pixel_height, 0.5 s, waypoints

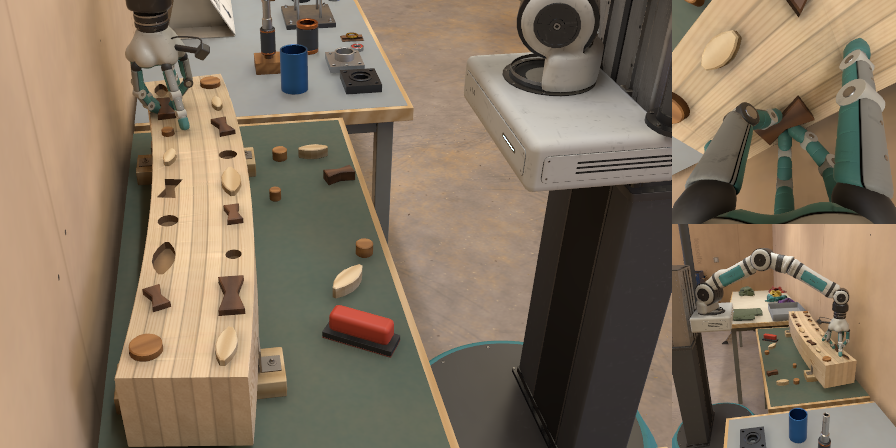R -321 665 1390, 1 100 0, -97 1 -24, 14, tips 0 -17 146, 96 -31 143, 7 12 145, -8 13 145, -95 -31 143. Base. Camera 826, 0 56 83, 100 0 0

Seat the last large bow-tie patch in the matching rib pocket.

R162103161500500500508t500496500i501499499m504505500r497504500l496499498 B500500500
